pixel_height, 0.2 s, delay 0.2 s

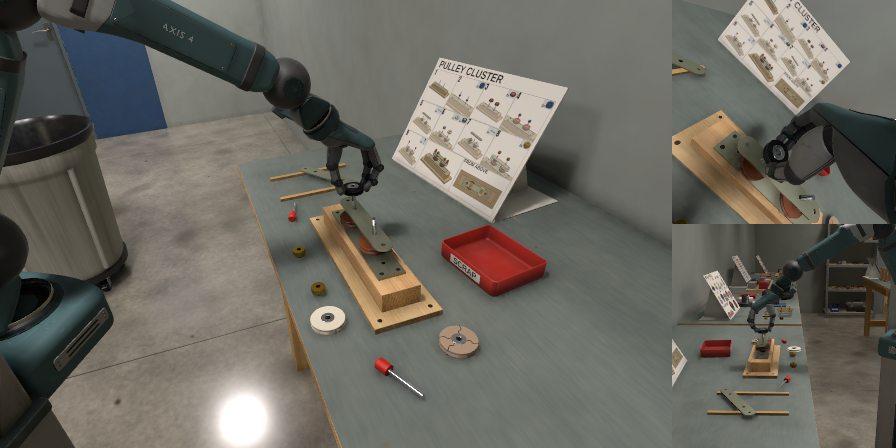R 9 361 745, 0 100 0, 91 0 42, 33, tips 15 22 124, 21 70 125, 4 68 125. Base. Camera 505, -3 51 86, 100 7 0

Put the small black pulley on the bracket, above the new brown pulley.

R352186139500500500485t501516497i499490498m501495499 B500500500
